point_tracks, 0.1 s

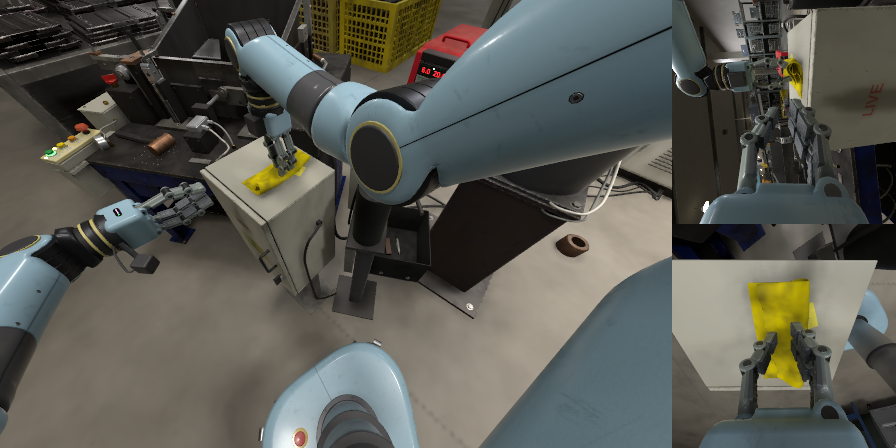R -130 -139 538, 0 59 80, 77 51 -37, 19. L -265 -61 441, 69 -52 51, -15 59 79, 15. Camera 1194, 0 -58 -82
0: (269.3, 116.4, 0.442)
1: (275.5, 161.8, 0.545)
2: (286.5, 168.6, 0.531)
10: (129.9, 223.7, 0.379)
11: (203.2, 198.1, 0.455)
12: (197.4, 185.8, 0.427)

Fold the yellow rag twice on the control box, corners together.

0: (265.0, 107.7, 0.425)
1: (270.5, 154.8, 0.533)
2: (286.2, 164.3, 0.512)
